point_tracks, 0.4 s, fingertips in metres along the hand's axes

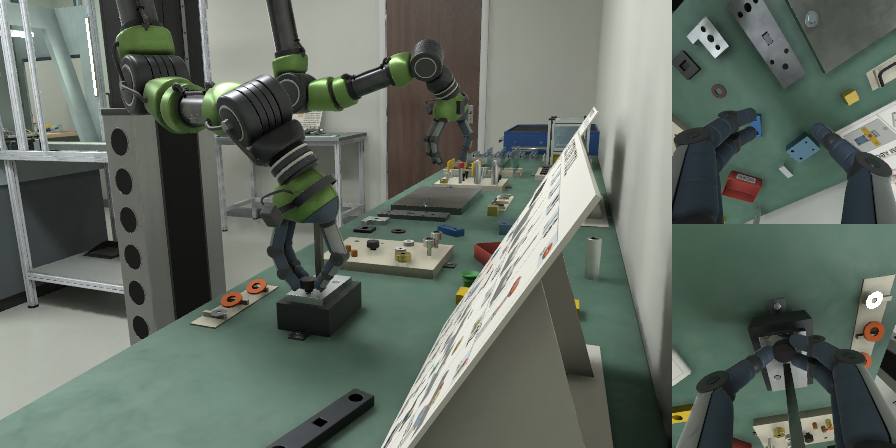R -38 74 748, 2 94 35, -90 -14 42, 15, tips 0 -18 145, 12 14 146, -12 14 146. L 276 -163 1319, 3 97 23, 89 -13 43, 60, tips 0 39 146, 12 -38 146, -12 -38 146. Base. Camera 313, -3 -97 -23
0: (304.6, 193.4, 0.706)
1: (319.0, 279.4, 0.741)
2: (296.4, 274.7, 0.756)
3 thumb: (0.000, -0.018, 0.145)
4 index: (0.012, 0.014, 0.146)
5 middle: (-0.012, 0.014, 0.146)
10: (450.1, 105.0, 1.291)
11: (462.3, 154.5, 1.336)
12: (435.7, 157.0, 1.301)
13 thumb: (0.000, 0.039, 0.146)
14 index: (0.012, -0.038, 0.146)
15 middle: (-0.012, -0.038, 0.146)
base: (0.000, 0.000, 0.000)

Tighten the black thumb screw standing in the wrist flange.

0: (305.5, 192.6, 0.707)
1: (322.6, 278.8, 0.741)
2: (293.4, 274.6, 0.754)
3 thumb: (0.000, -0.022, 0.145)
4 index: (0.012, 0.020, 0.146)
5 middle: (-0.012, 0.019, 0.146)
10: (450.0, 104.9, 1.291)
11: (462.2, 154.4, 1.336)
12: (435.6, 156.9, 1.302)
13 thumb: (0.000, 0.039, 0.145)
